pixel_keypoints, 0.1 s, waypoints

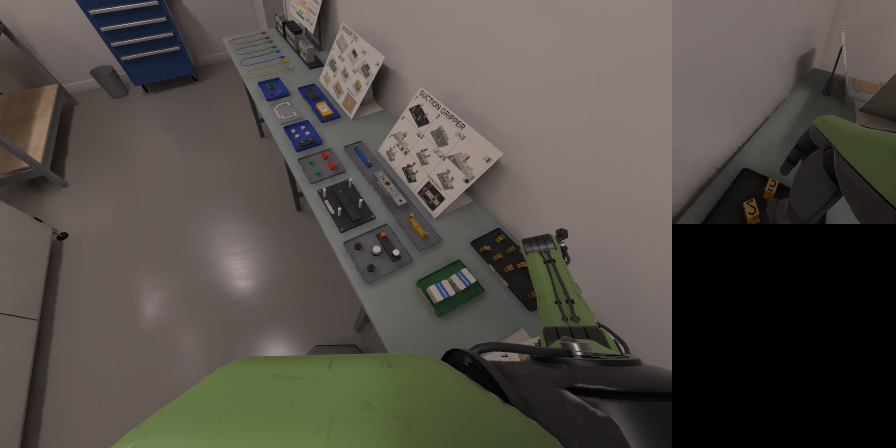R 643 190 723, 36 32 88, 52 71 -47, 18, tips 15 24 124, 15 70 125, 6 43 75, -10 40 66. Base. Head -1 58. Camera 780, 0 -53 -85

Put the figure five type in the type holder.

R732587501705583503719603497t500500500i500500500m500500500r500500499 B501500501
